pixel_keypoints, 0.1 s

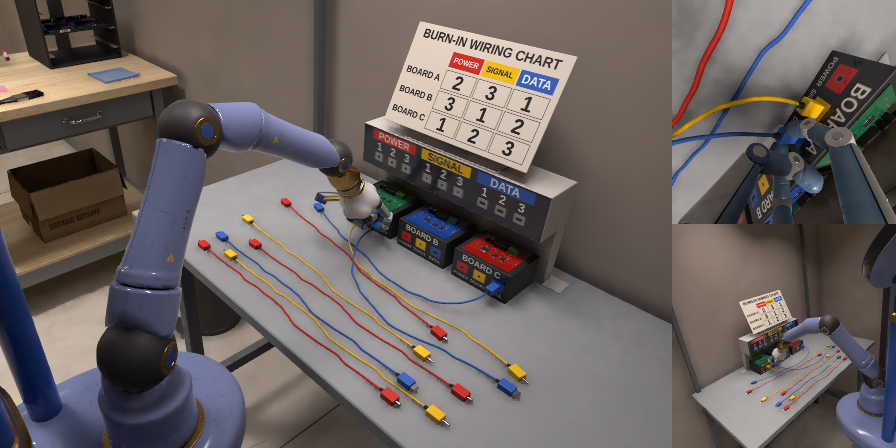R 89 4 1263, 37 53 76, 65 -74 20, 22, tips 0 28 102, 14 3 143, -14 4 144. Base. Camera 1569, 3 -85 -53

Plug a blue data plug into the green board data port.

R522457503536507505543494502t500500500i484499493m517499492
